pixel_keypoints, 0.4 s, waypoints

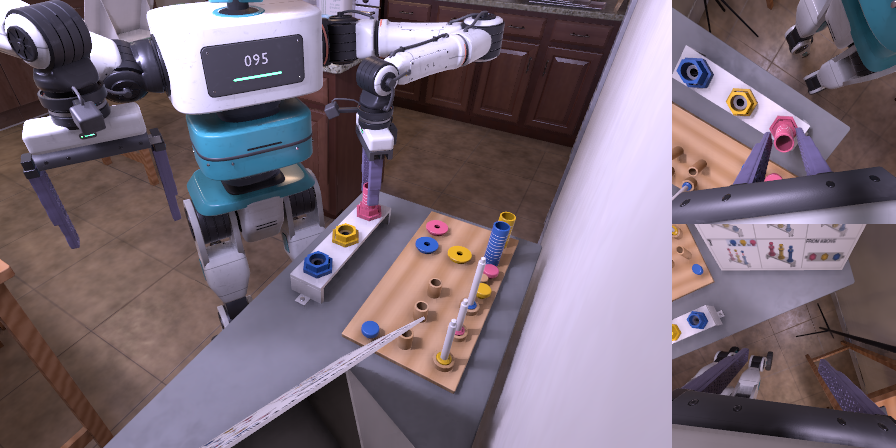R -308 -1 611, 0 78 62, -89 29 -36, 128. L 76 -69 930, 0 79 62, -17 -61 78, 44. Base. Camera 626, 0 -78 -62

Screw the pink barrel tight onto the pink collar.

R261389500 L536380500520447487546459514 B500500500
